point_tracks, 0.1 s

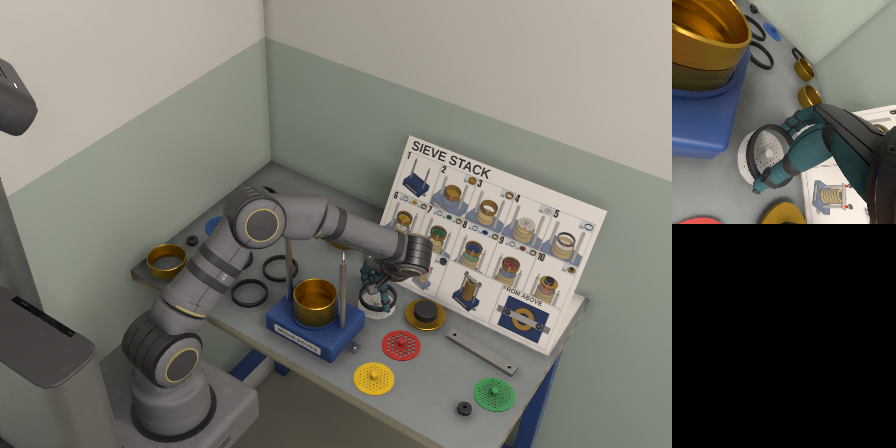R 80 138 1636, -1 76 65, -43 -59 68, 70, tips 12 -8 104, 18 74 106, 3 75 105. Base. Camera 1207, 1 -76 -65
0: (377.0, 247.5, 1.557)
1: (385.0, 305.8, 1.605)
2: (364.4, 276.9, 1.667)
3: (0.012, -0.008, 0.104)
4: (0.018, 0.074, 0.106)
5: (0.003, 0.075, 0.105)
base: (0.000, 0.000, 0.000)

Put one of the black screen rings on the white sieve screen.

0: (376.3, 252.3, 1.565)
1: (382.4, 307.7, 1.618)
2: (365.4, 283.6, 1.669)
3: (0.013, 0.017, 0.108)
4: (0.018, 0.057, 0.104)
5: (0.003, 0.068, 0.105)
